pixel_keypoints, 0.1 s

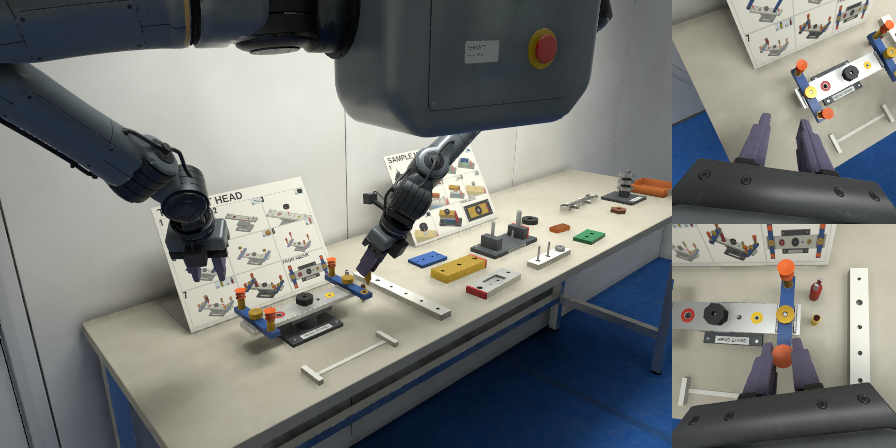R 71 96 1188, -39 71 59, 62 -27 73, 22. L -231 87 961, 0 64 77, 100 -4 3, 34. Base. Camera 618, -3 -94 -33

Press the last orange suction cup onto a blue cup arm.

R552513501525570506530566494 L360508500 B500500500
